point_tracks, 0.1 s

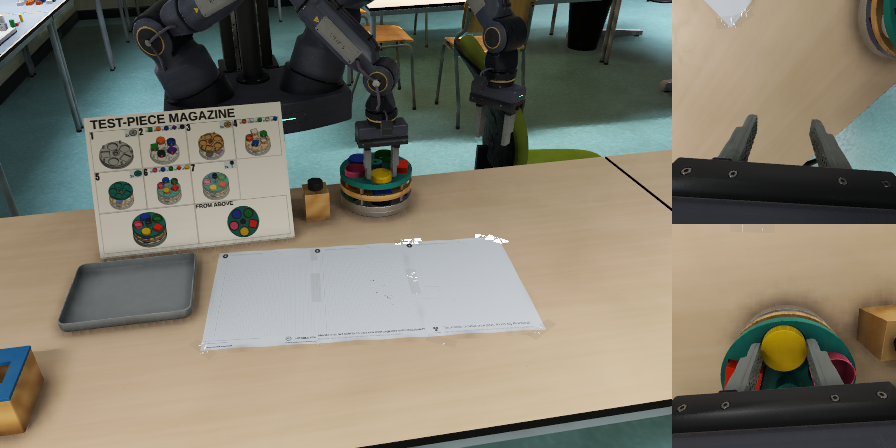R 103 -120 1348, 3 85 53, -99 11 -11, 48. L 353 -200 1323, 3 85 53, -69 -37 62, 58. Base. Camera 722, -3 -85 -53
0: (380.4, 121.6, 1.285)
1: (394.4, 169.3, 1.352)
2: (365.5, 172.2, 1.344)
10: (497.8, 82.5, 1.260)
11: (477.0, 129.8, 1.348)
12: (506.5, 139.2, 1.299)
base: (0.000, 0.000, 0.000)

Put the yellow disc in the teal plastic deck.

0: (380.4, 122.8, 1.286)
1: (392.7, 170.6, 1.353)
2: (367.1, 173.1, 1.346)
10: (497.7, 82.6, 1.260)
11: (477.0, 129.8, 1.347)
12: (506.5, 139.2, 1.299)
